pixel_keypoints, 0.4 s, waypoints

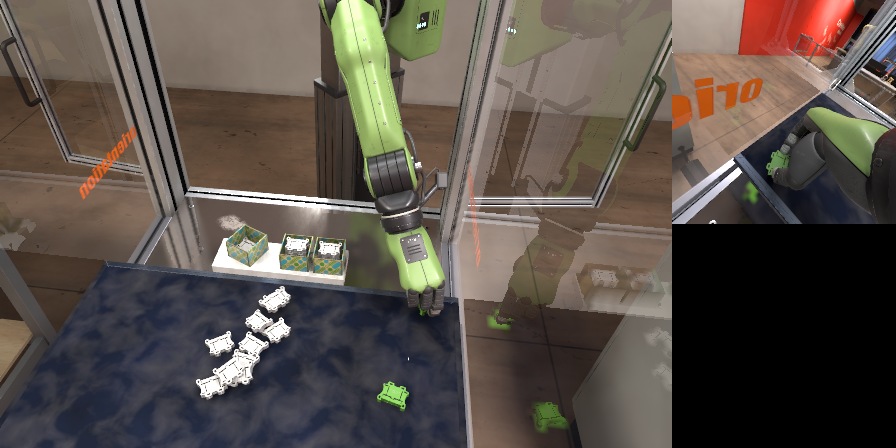R 150 127 813, 15 71 69, 22 65 -72, 12, tips 15 27 124, 16 66 125, 6 44 65, -10 41 57. Camera 758, 0 -75 -67

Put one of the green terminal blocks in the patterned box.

R592502454591575453596589463t501510498i501491498m500501499r500501499
